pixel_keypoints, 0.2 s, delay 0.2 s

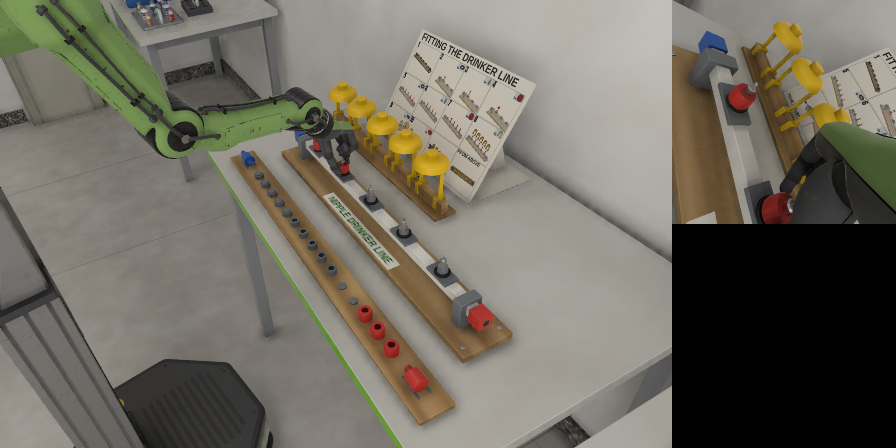R 14 -139 1255, 28 80 53, 40 -60 69, 19, tips 15 23 124, 15 70 125, 6 44 74, -10 40 66. Base. Camera 786, -7 -77 -63

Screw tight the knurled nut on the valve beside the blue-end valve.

R480347504503419497506403503t500500500i500499500m499500500r500500500 B500500500
